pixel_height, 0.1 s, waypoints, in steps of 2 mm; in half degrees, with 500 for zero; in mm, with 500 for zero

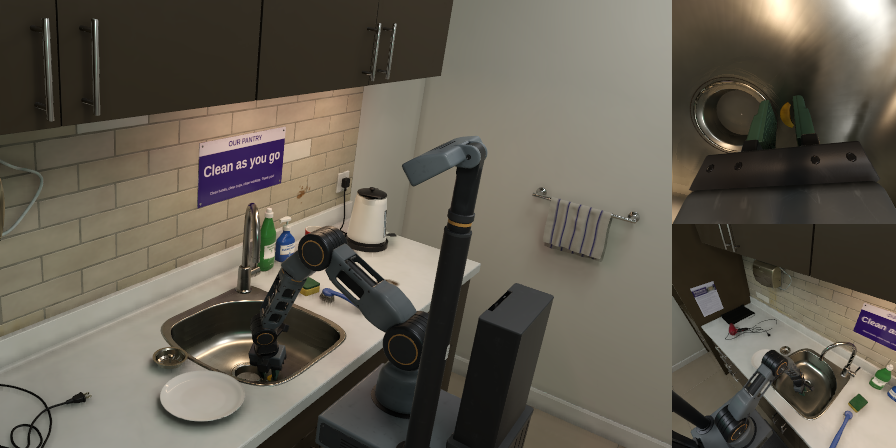R -74 1107 1624, 14 94 32, 97 -6 -24, 24. Camera 1888, 4 36 93, 99 -11 0

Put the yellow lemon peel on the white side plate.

R269371391500499501484
